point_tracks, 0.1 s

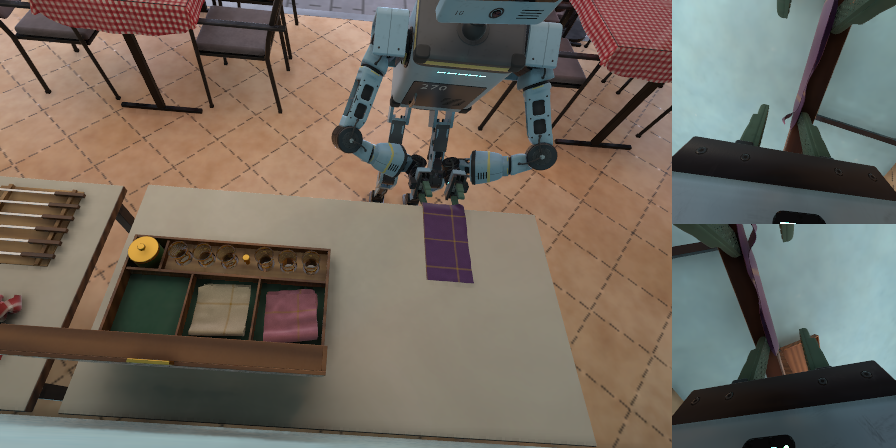R 322 -85 1246, 4 69 -72, 7 -72 -69, 43. L 435 -77 1248, -10 68 -72, -8 72 69, 42. Base. Camera 1022, 6 -50 -86
0: (419.0, 178.5, 1.333)
1: (423.9, 205.6, 1.268)
2: (428.4, 192.0, 1.225)
10: (453.2, 181.0, 1.335)
11: (455.1, 207.8, 1.270)
12: (460.7, 194.4, 1.227)
base: (0.000, 0.000, 0.000)

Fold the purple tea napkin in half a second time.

0: (419.5, 176.9, 1.324)
1: (424.4, 204.0, 1.260)
2: (428.4, 192.4, 1.220)
10: (454.4, 179.5, 1.326)
11: (456.4, 206.3, 1.261)
12: (461.4, 194.9, 1.223)
